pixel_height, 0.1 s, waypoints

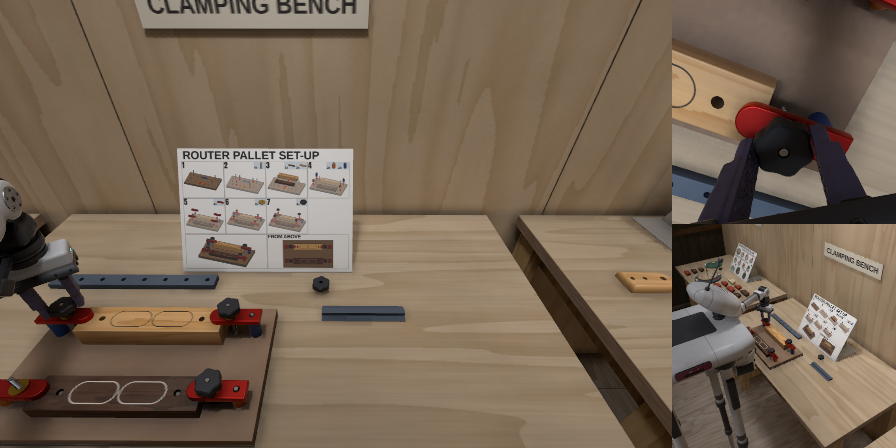R -504 475 389, 0 100 0, -83 0 -56, 40. Base. Head 0 37. Camera 581, 0 60 80, 100 0 0

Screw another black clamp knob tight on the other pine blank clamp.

R062304106500499500509 B500500500 E496500
